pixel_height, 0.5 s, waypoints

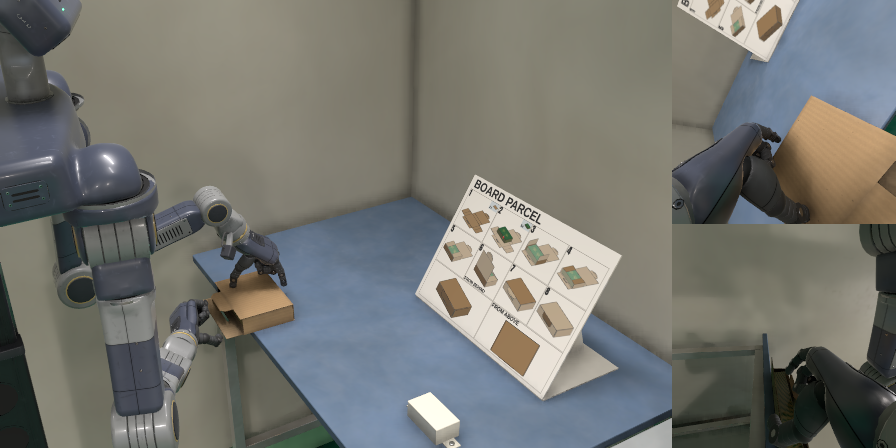R -295 947 1399, 54 44 72, -56 -45 69, 42, tips 15 8 117, 15 85 118, 6 44 74, -10 40 66, -22 39 59. L -197 912 1505, -18 96 21, -97 -14 -21, 68, tips 17 9 123, 15 -105 123, 6 -44 74, -10 -40 66, -22 -39 60. Base. Camera 955, -1 45 89, 100 2 0

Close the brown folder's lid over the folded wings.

R206317017493509491505t500496506i500503507m500500500r500500500l500500500 L256282045501504499499t502499500i500500500m500500500r500500500l500500500
